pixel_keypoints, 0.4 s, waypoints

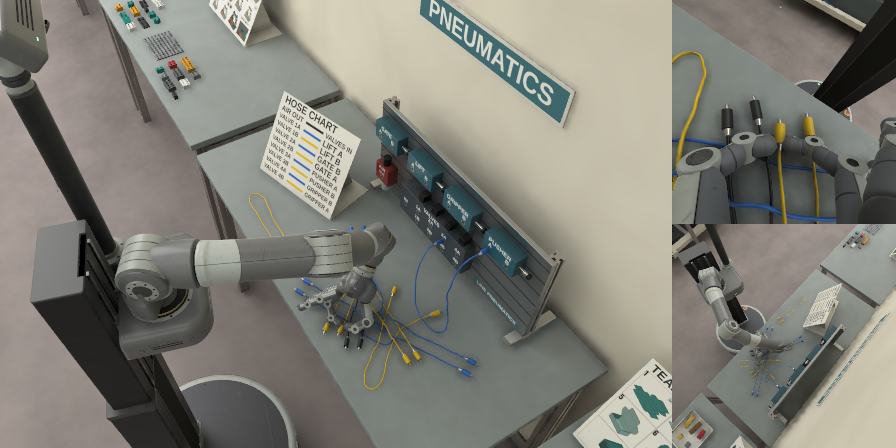R 13 296 1719, -37 90 23, -88 -42 22, 7, tips 0 -21 157, 30 122 159, 0 9 160, -30 123 159. Base. Camera 1515, -2 -64 -76

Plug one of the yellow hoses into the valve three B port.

R519586486506644486501639485t500506498i500497502m500493497r500493505 B500500500
